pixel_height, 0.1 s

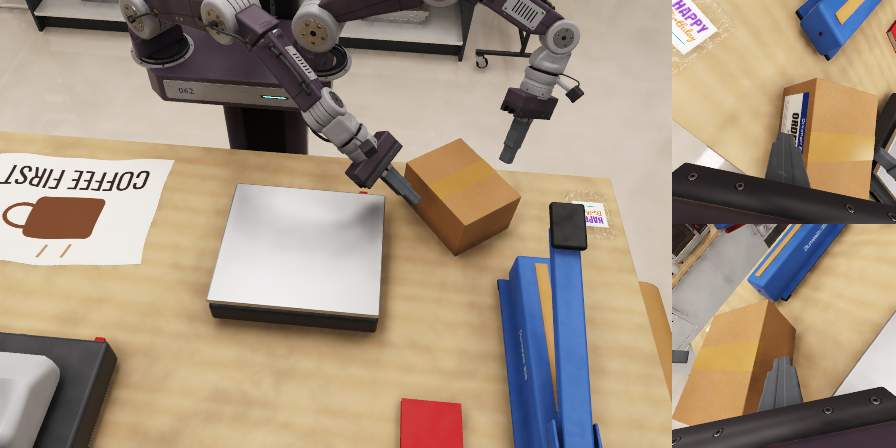R 177 903 760, 71 66 -26, -59 35 -72, 0. L 390 886 866, -23 88 -40, -83 -40 -39, 0. Camera 1003, 2 79 61, 100 -2 0

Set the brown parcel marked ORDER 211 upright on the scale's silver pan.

R418200087500499500500 L499165098
